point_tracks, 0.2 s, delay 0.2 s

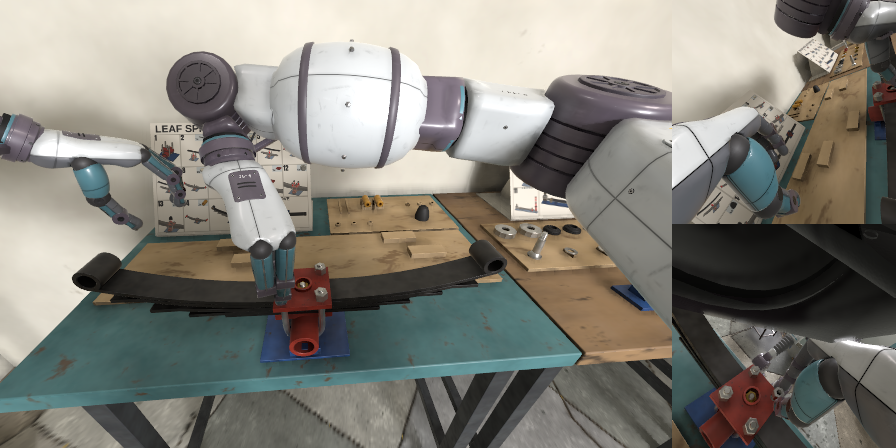R -84 84 361, 0 86 52, 42 47 -78, 3, tips 22 43 153, 24 77 155, 9 54 85. L -335 -29 479, 19 73 66, -69 57 -45, 57, tips 21 -19 153, 30 -97 155, 6 -96 155. Base. Head -4 31. Camera 391, 0 -86 -52
0: (261.9, 206.9, 0.299)
1: (272.6, 278.2, 0.370)
2: (276.5, 288.8, 0.352)
3: (0.022, 0.043, 0.153)
4: (0.024, 0.077, 0.155)
5: (0.009, 0.054, 0.085)
10: (104.1, 147.2, 0.400)
11: (132.6, 218.9, 0.462)
12: (174.2, 196.1, 0.496)
13: (0.021, -0.019, 0.153)
14: (0.030, -0.097, 0.155)
15: (0.006, -0.096, 0.155)
base: (0.000, 0.000, 0.000)
head: (-0.070, 0.542)

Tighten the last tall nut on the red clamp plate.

0: (265.7, 195.6, 0.292)
1: (271.7, 268.7, 0.366)
2: (283.9, 283.3, 0.341)
3: (0.022, 0.033, 0.153)
4: (0.023, 0.085, 0.155)
5: (0.009, 0.054, 0.092)
10: (103.8, 147.1, 0.400)
11: (132.4, 218.8, 0.462)
12: (173.9, 196.1, 0.496)
